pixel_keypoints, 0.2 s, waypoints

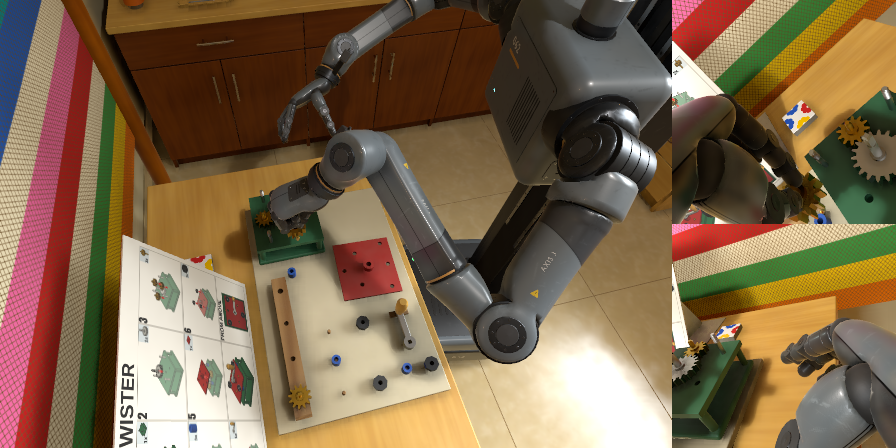R -66 -218 994, 11 99 7, -99 12 -7, 96, tips 17 -13 122, 29 106 123, 6 107 125, -18 107 121. L -81 -3 788, -2 55 84, 99 -10 9, 0, tips 16 -37 123, 24 -53 125, 6 -44 64, -14 -43 56. Base. Camera 827, 2 -55 -84

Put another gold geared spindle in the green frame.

R466290500t500500500 L453423526464481523451484522t504488496i499513494m500500500r500500500 B500500500
